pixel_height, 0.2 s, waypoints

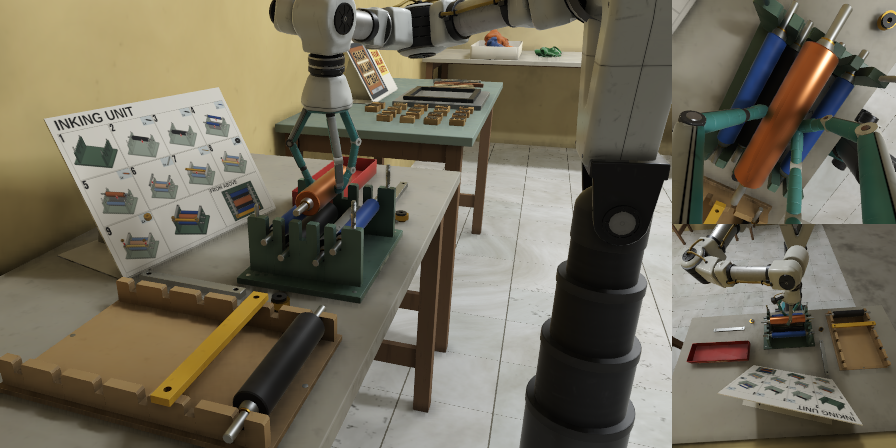R -17 320 987, -1 99 10, 95 4 -32, 35, tips 0 -28 199, 7 21 194, -4 21 193. Camera 457, 0 37 93, 100 0 0

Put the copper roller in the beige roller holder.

R326183144502500499485t500550480i478470485m522468484
